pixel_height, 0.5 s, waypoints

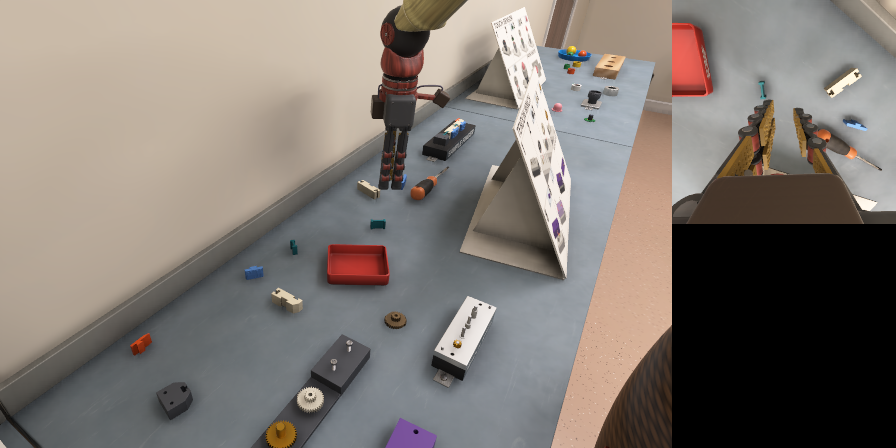R 117 432 822, -1 100 3, -3 -3 100, 26. Camera 537, 1 56 83, 100 -2 0

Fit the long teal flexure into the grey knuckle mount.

R379201066497495499500
